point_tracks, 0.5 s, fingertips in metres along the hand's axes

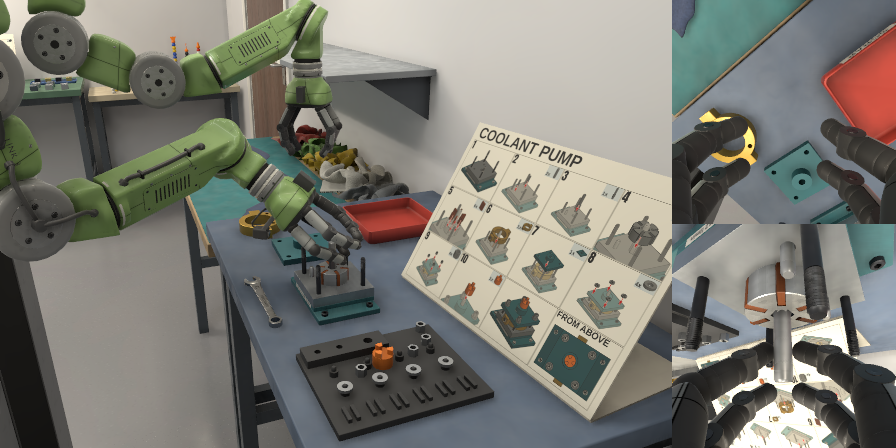R 18 36 930, 78 61 11, 17 -38 91, 12, tips 18 -14 146, 18 14 147, -18 14 146, -18 -14 147. L -55 -161 1218, 1 92 38, 95 11 -31, 55, tips 19 35 146, 18 -36 146, -18 -35 147, -18 35 146. Base. Camera 481, -1 -93 -38
0: (287.5, 199.5, 0.917)
1: (344.6, 249.4, 0.915)
2: (347.6, 241.1, 0.945)
3 thumb: (0.018, -0.014, 0.146)
4 index: (0.018, 0.014, 0.147)
5 middle: (-0.018, 0.014, 0.146)
6 ring: (-0.018, -0.014, 0.147)
10: (307.3, 89.6, 1.173)
11: (325.7, 148.1, 1.207)
12: (292.9, 145.7, 1.230)
13 thumb: (0.019, 0.035, 0.146)
14 index: (0.018, -0.036, 0.146)
15 middle: (-0.018, -0.035, 0.147)
16 ring: (-0.018, 0.035, 0.146)
base: (0.000, 0.000, 0.000)

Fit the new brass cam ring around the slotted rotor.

0: (287.3, 197.6, 0.916)
1: (344.4, 247.7, 0.914)
2: (347.5, 239.5, 0.944)
